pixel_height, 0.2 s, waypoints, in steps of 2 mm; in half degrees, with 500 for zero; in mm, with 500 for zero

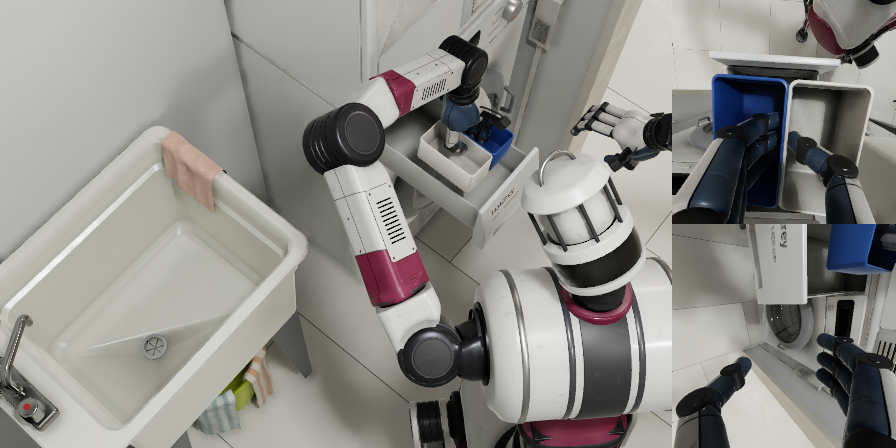R 453 1534 905, -46 80 39, -61 -60 52, 75, tips 0 -47 145, 23 45 147, 0 46 146, -23 45 147. L 200 1530 905, 13 99 -11, -67 0 -74, 0, tips 0 11 144, 23 -7 146, 0 -7 146, -23 -7 146. Camera 2438, -3 90 43, 100 3 0

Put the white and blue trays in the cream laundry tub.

R597140452500500500501t500500500i500500500m500499500r500500500 L448152461500500500499t500481490i500510496m500510496r500511495
